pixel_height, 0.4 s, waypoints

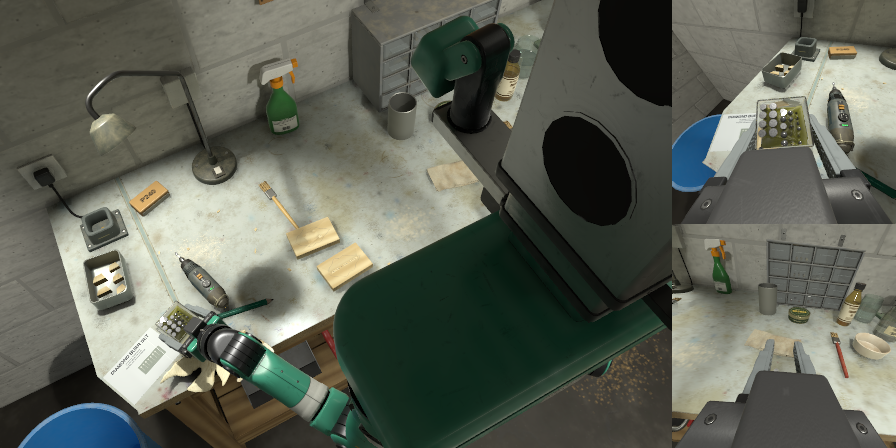R 345 1068 768, -48 30 82, 87 0 50, 28. L -376 1080 435, -70 55 47, 56 0 83, 66. Base. Camera 1179, -4 85 52, 100 5 0

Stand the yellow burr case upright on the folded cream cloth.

R508178111500500500500 L177323099500500500489 B523389500
